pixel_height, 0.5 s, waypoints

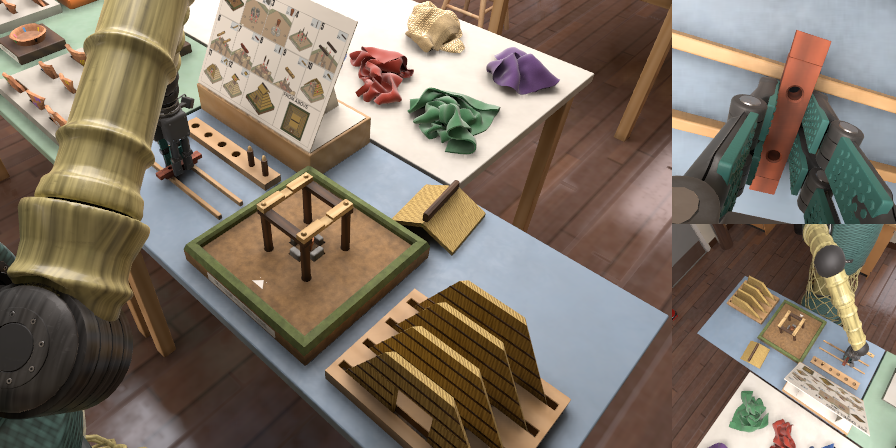R -369 875 1049, 0 100 0, 72 0 -70, 20. Base. Camera 877, 0 72 70, 100 0 0

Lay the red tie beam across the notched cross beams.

R190151064500468500491 B500500500
